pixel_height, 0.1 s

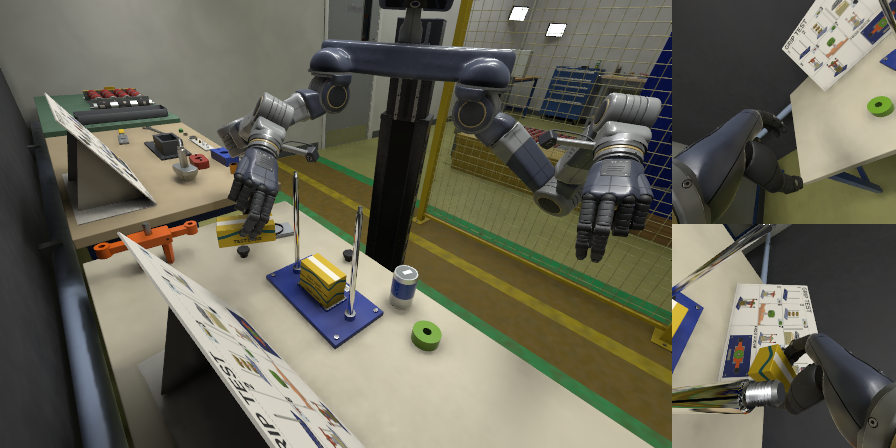R -149 306 491, -39 86 -33, 35 -20 -92, 45, tips 16 15 124, 24 75 125, 7 76 125, -10 42 56, -22 41 51. L 414 265 405, 3 95 -33, 64 23 73, 73, tips 15 -3 125, 24 -90 125, 6 -91 125, -10 -40 66, -22 -39 60. Base. Camera 517, 2 51 86, 100 -5 0

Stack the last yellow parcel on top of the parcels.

R262222215500522499485t502524495i499488498m500488497r500500500l501499500 L589245252500500500499t500500500i500500500m500500500r500500500l500500500 B500500500
